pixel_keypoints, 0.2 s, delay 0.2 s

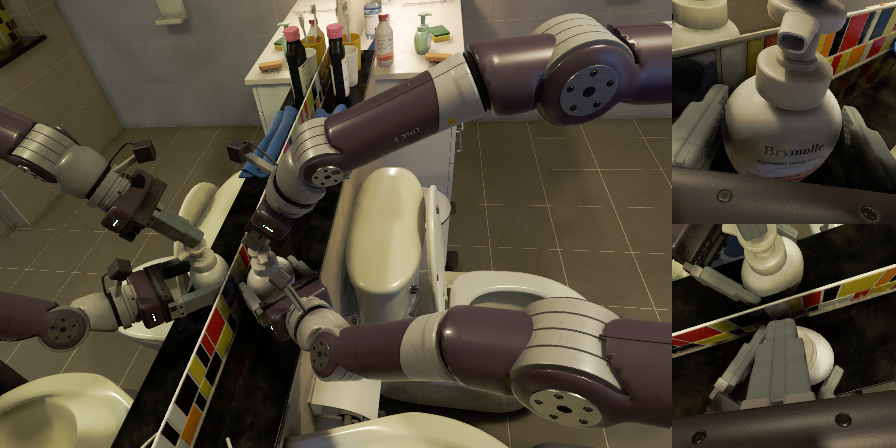R -127 25 670, -50 48 72, 29 -68 67, 0. L -110 92 734, -52 -34 78, 82 -45 35, 82. Camera 616, -13 -71 -69

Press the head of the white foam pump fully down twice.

R441444477407518478414501483 L466634501453565494416597510
